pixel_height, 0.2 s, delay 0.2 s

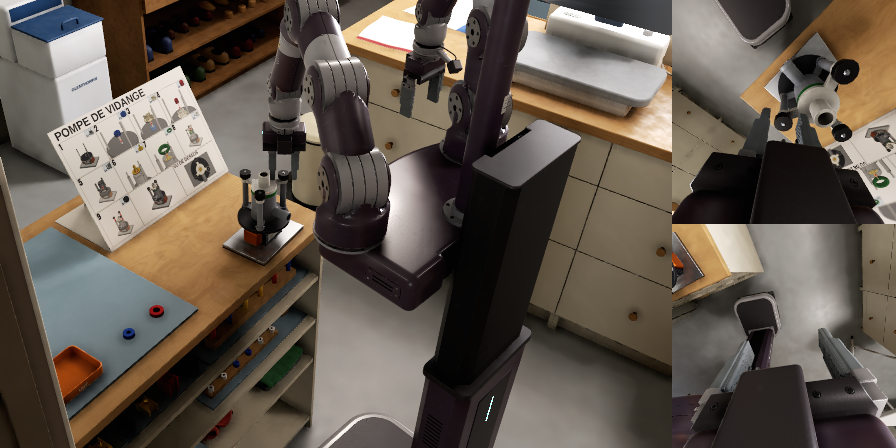R 247 850 1540, 0 100 0, 67 0 74, 94. L -61 985 1427, 0 100 0, -100 0 -8, 38. Base. Camera 1159, 4 62 78, 100 -6 0

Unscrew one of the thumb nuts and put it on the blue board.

R419102310500500500500 L283172175500581500500 B500500500
